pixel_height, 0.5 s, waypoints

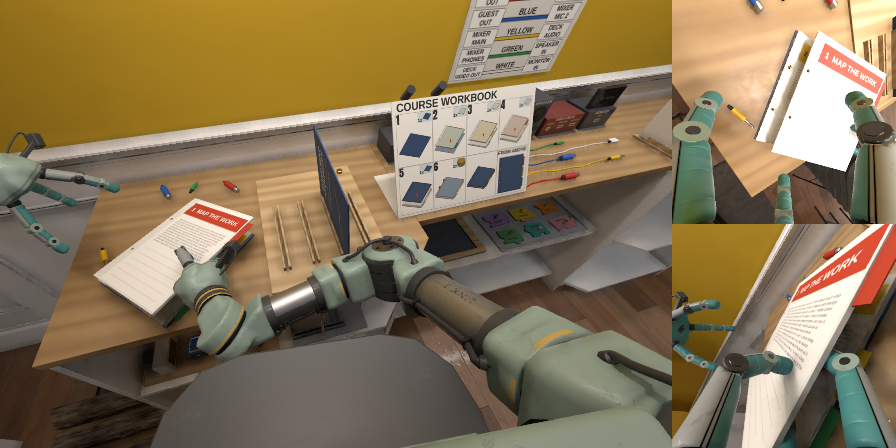R -310 495 339, -62 23 74, 20 97 -14, 19, tips 0 2 132, 17 18 147, -19 17 147. L -521 421 400, 38 91 17, 81 -42 41, 142, tips 0 82 147, 71 -41 147, -71 -41 147. Base. Head -8 49. Camera 587, 0 75 66, 100 0 0

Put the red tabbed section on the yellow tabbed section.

R180254078502500499484t500521473i491477492m508478493 L079210166t500500500i500500500m500500500 B500500500
